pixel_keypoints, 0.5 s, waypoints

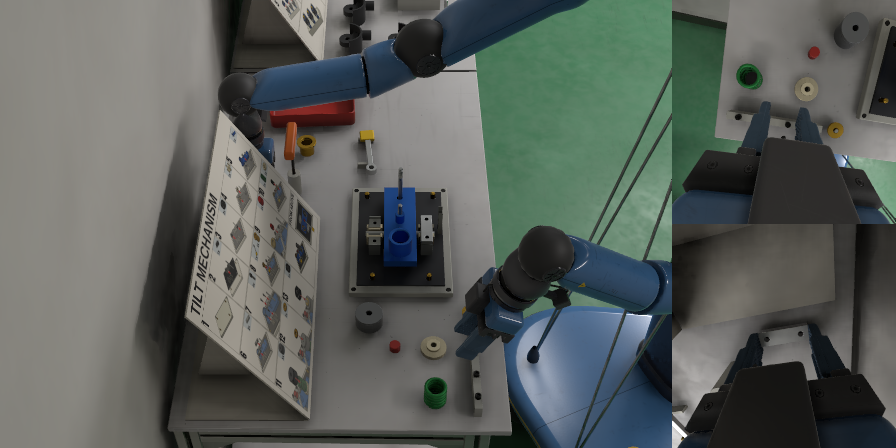R -156 -45 1773, 3 78 63, -100 0 5, 60. L 199 176 1464, -39 61 69, 4 -74 67, 35. Base. Camera 1286, -4 -67 -74

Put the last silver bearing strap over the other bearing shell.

R400338489425422489387419490 L669605500628649500630693500 B500500500
